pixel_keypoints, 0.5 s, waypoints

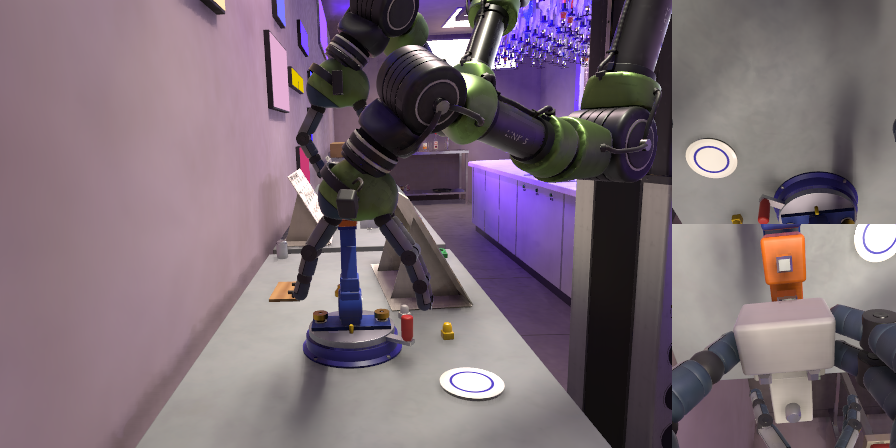R 9 -85 738, 6 98 18, 100 -5 -2, 45, tips 0 -30 144, 12 32 146, -12 32 147. L 29 78 580, 4 98 18, -96 -1 27, 126, tips 0 75 145, 12 -74 147, -12 -74 147. Base. Camera 415, -4 -98 -18

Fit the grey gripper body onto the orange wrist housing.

R503289500490415500524412500t500527491i500475493m500475493 L519446501464594501586603501 B500500500
